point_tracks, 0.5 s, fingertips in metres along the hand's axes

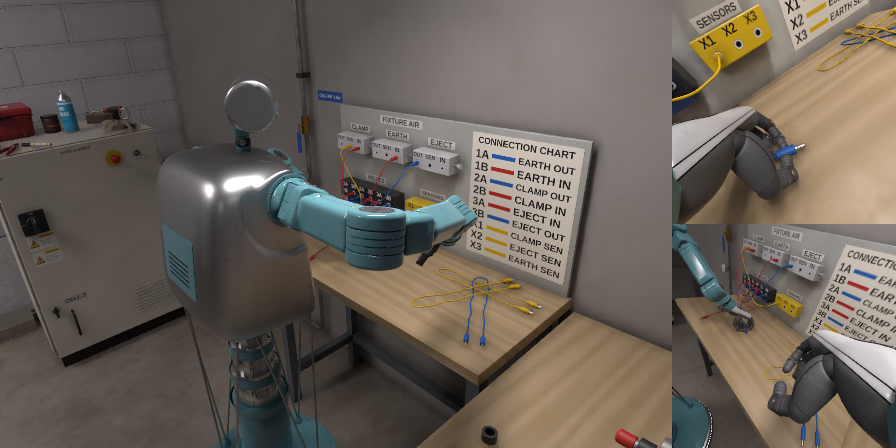R 209 87 1140, -33 77 55, 43 -39 81, 8, tips 17 30 106, 18 63 108, 7 44 74. L 120 145 1597, 19 96 19, -85 26 -46, 1, tips 18 -34 106, 20 -56 108, 7 -44 67. Base. Camera 790, -6 -91 -41
0: (443.1, 220.8, 1.075)
1: (419.0, 261.4, 1.129)
2: (422.2, 256.3, 1.152)
3 thumb: (0.017, 0.030, 0.106)
4 index: (0.018, 0.063, 0.108)
5 middle: (0.007, 0.044, 0.074)
10: (363.8, 231.7, 1.575)
11: (367.8, 266.4, 1.592)
12: (372.7, 264.6, 1.602)
13 thumb: (0.018, -0.034, 0.106)
14 index: (0.020, -0.056, 0.108)
15 middle: (0.007, -0.044, 0.067)
base: (0.000, 0.000, 0.000)

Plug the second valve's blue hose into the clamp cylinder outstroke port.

3 thumb: (0.017, 0.030, 0.107)
10: (362.7, 227.6, 1.574)
11: (367.5, 262.4, 1.588)
12: (372.3, 260.6, 1.598)
13 thumb: (0.019, -0.042, 0.102)
14 index: (0.020, -0.047, 0.103)
15 middle: (0.007, -0.045, 0.063)
base: (0.000, 0.000, -0.001)
